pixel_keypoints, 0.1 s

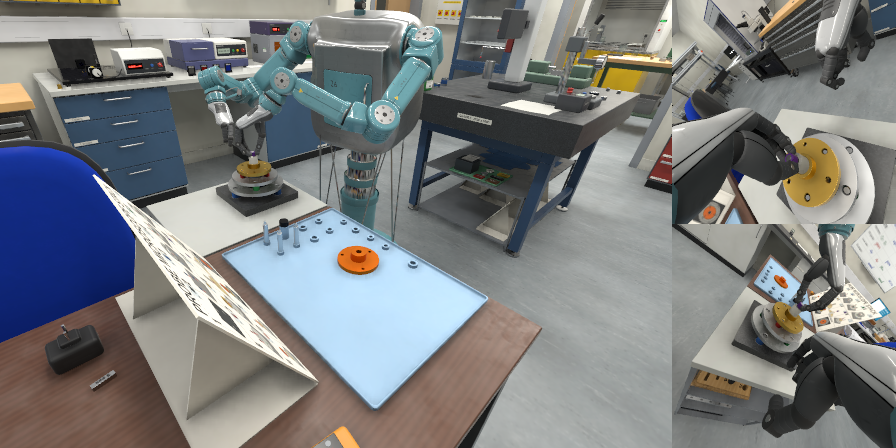R -366 -272 1160, -2 85 53, 39 50 -78, 30, tips 16 16 107, 16 78 108, 6 44 74. L -249 -217 1007, -3 84 53, 97 -9 20, 7, tips 15 -35 124, 24 -58 125, 7 -56 125. Base. Camera 514, 3 -85 -53

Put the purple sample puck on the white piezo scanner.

R388327500392376503394385496t500500500i500500500m500500500 L412331501419392500414391502t500485495i498508497m499508497
